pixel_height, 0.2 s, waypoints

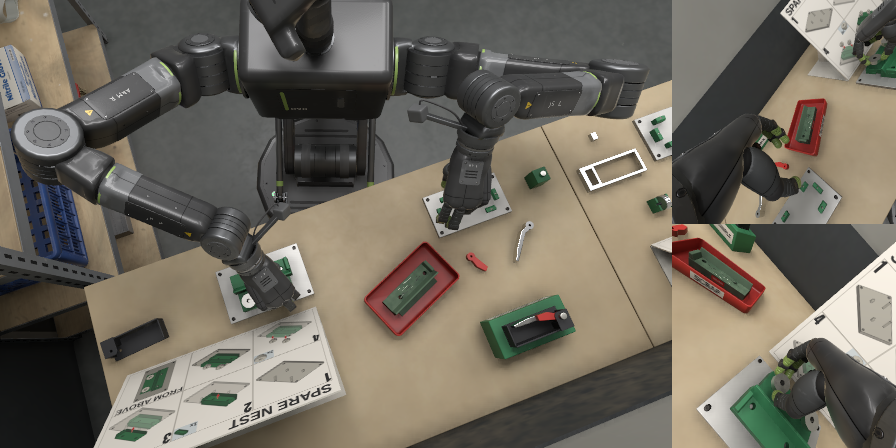R -109 953 92, 1 100 1, 61 0 -79, 21, tips 14 28 124, 25 63 126, 6 65 125, -10 42 56, -22 42 51. L 205 818 240, 0 100 0, 9 0 100, 52, tips 15 -13 124, 23 -80 125, 6 -81 125, -10 -41 66, -21 -39 59. Base. Camera 1009, 0 97 23, 100 0 0

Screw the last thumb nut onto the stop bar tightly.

R282286056500541501485t503515496i498488496m500492497r500500500l501500500 L444200192500500500499t500501500i500500500m500500500r500500500l500500500 B500500500
